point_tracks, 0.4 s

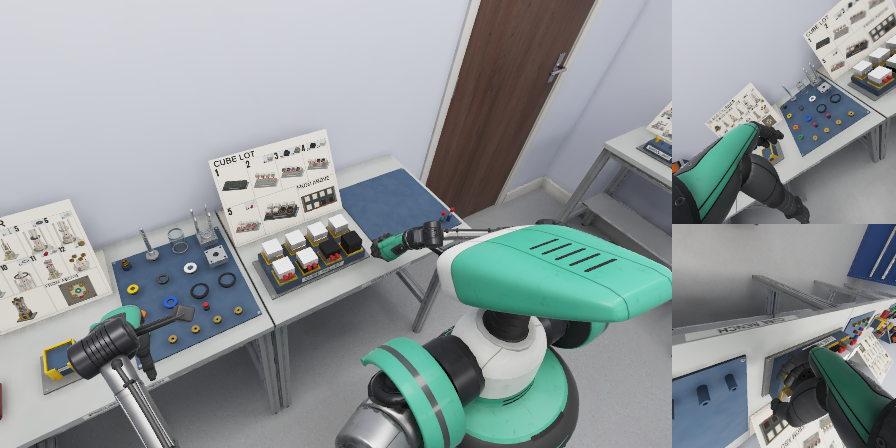R 147 57 1251, -32 -31 90, -66 75 2, 25, tips 15 27 124, 24 67 125, 6 67 125, -10 41 66, -22 39 60. L -350 222 705, -6 69 72, 51 64 -57, 96, tips 15 12 123, 21 -106 124, 4 -106 125, -13 -107 122, -28 -104 102. Base. Camera 1017, 6 -69 -72
0: (397.8, 254.8, 1.143)
1: (385.2, 235.4, 1.250)
2: (376.0, 245.9, 1.251)
3: (0.015, 0.027, 0.124)
4: (0.024, 0.067, 0.125)
5: (0.006, 0.067, 0.125)
6: (-0.010, 0.041, 0.066)
7: (-0.022, 0.039, 0.060)
10: (120.3, 310.0, 0.619)
11: (150.3, 372.4, 0.672)
12: (135.8, 320.1, 0.738)
13: (0.015, 0.012, 0.123)
14: (0.021, -0.106, 0.124)
15: (0.004, -0.106, 0.125)
16: (-0.013, -0.107, 0.122)
17: (-0.028, -0.104, 0.102)
base: (0.000, 0.000, 0.000)

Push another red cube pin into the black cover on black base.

0: (413.9, 234.0, 1.163)
1: (403.9, 225.7, 1.283)
2: (393.9, 234.6, 1.278)
3: (0.015, 0.026, 0.124)
6: (-0.010, 0.041, 0.065)
7: (-0.021, 0.039, 0.059)
10: (120.3, 310.0, 0.619)
11: (150.3, 372.4, 0.672)
12: (135.8, 320.1, 0.739)
